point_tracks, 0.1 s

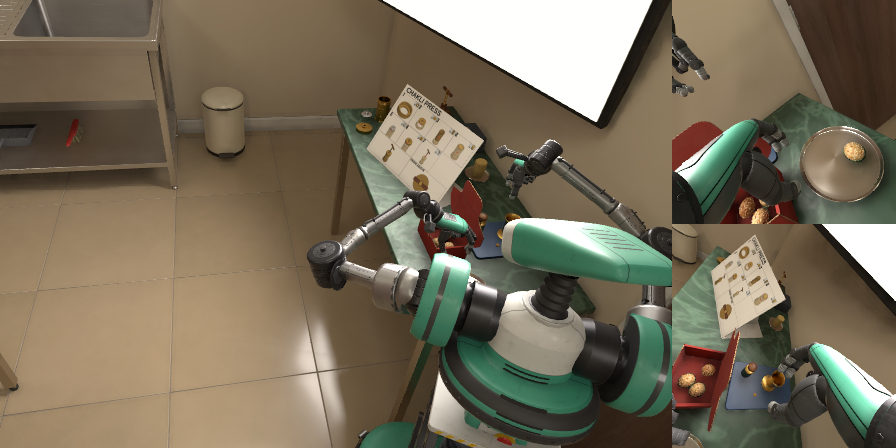R 514 -102 1447, -9 72 69, 22 -66 72, 45, tips 15 17 125, 24 77 125, 7 77 126, -10 40 66, -21 39 59. L 360 78 1490, 16 79 60, -99 14 8, 53, tips 15 -13 125, 24 -81 125, 6 -81 126, -10 -40 66, -21 -39 60. Base. Camera 1920, 10 -72 -68
0: (526.0, 154.7, 1.364)
1: (511.6, 195.1, 1.423)
2: (510.8, 181.5, 1.470)
3: (0.015, 0.017, 0.125)
4: (0.024, 0.077, 0.125)
5: (0.007, 0.077, 0.126)
6: (-0.010, 0.040, 0.066)
7: (-0.021, 0.039, 0.059)
10: (454.4, 217.4, 1.418)
11: (442.7, 250.7, 1.493)
12: (467.3, 247.4, 1.487)
13: (0.015, -0.013, 0.125)
14: (0.024, -0.081, 0.125)
15: (0.006, -0.081, 0.126)
16: (-0.010, -0.040, 0.066)
17: (-0.021, -0.039, 0.060)
base: (0.000, 0.000, 0.000)

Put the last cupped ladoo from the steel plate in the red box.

0: (526.0, 154.6, 1.364)
1: (511.6, 195.1, 1.423)
2: (510.8, 181.5, 1.470)
10: (460.6, 231.0, 1.390)
11: (446.4, 259.5, 1.479)
12: (472.0, 262.3, 1.457)
13: (0.015, -0.012, 0.125)
17: (-0.021, -0.039, 0.059)
